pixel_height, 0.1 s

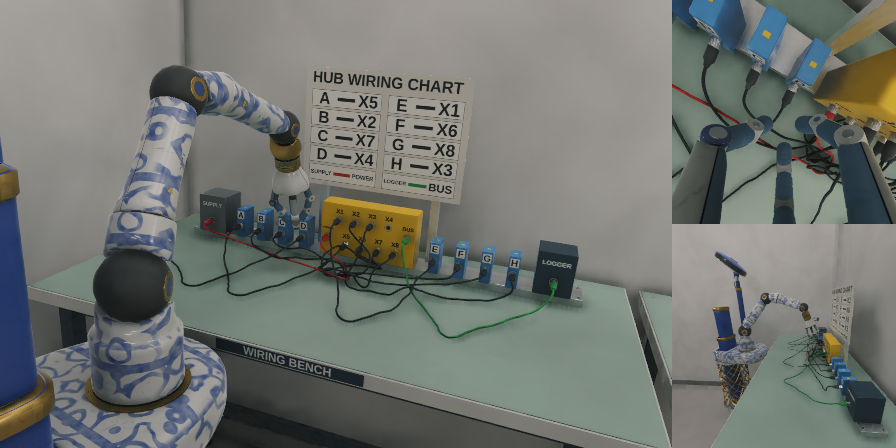R -79 422 1334, 11 94 31, 93 1 -36, 29, tips 0 -22 147, 19 11 146, -19 11 147. Base. Camera 545, 2 31 95, 100 -6 0

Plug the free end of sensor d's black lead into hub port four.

R288211149499500500499t500500499i501501500m500500500 B500500500
